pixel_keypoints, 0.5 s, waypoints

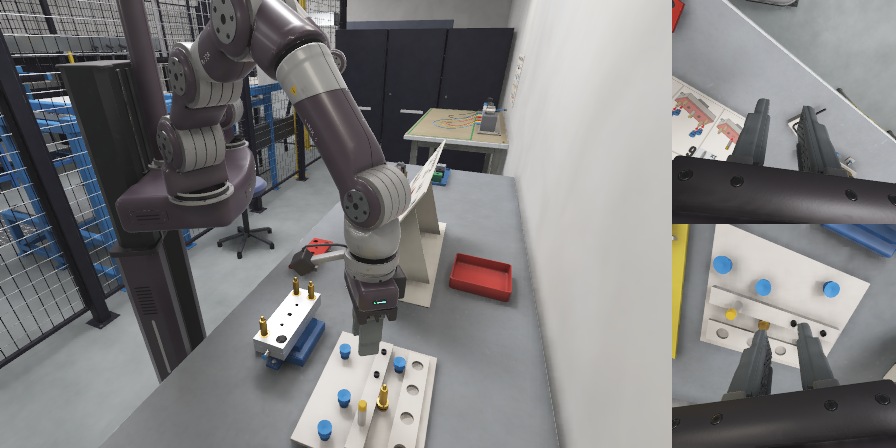R 43 165 500, -1 88 48, -17 -47 86, 28. L -6 -245 1039, -1 89 47, -9 -46 88, 30. Base. Camera 1353, 0 -89 -47

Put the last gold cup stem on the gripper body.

R555615474553734472544693475 L497317500 B500500500
